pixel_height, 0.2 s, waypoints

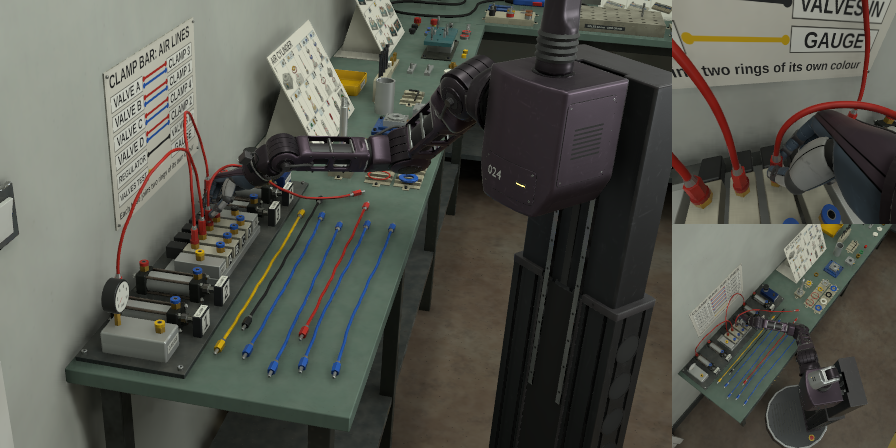R -234 829 1704, -44 80 -40, -67 1 75, 2, tips 14 29 104, 14 49 105, 6 37 55, -8 34 50, -17 32 46. Base. Camera 924, 1 45 89, 100 -3 0

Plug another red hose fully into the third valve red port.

R210213089500500499498t501518492i503483493m500500501r500500500l500500500 B500500500
